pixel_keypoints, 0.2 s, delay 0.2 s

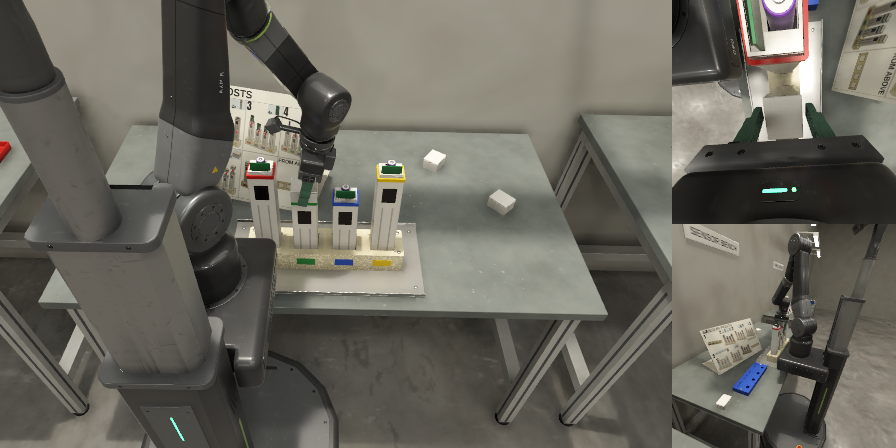R -68 -74 1045, -22 68 70, 1 -72 70, 60. Base. Camera 926, 2 -70 -72

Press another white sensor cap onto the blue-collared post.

R476348458464438461467400463 B500500500
